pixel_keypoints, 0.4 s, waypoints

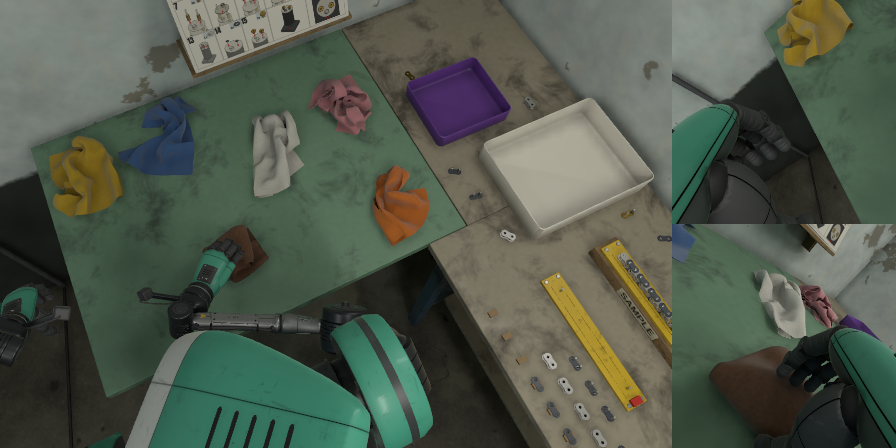R -271 91 1245, 13 1 99, 29 -96 -3, 54, tips 15 12 125, 21 81 126, 4 81 125, -12 82 121, -27 84 109. L -588 184 1074, 0 39 92, 45 82 -35, 59, tips 14 -9 124, 21 -84 125, 4 -84 125, -13 -85 122, -28 -87 109. Base. Camera 2042, 0 -39 -92

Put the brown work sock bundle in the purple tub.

R368563508383577507391537508t500500500i500500500m500499500r500500500 L182610500221661499210606501t500500500i500500500m500500500r500500500l500500500 B500500500
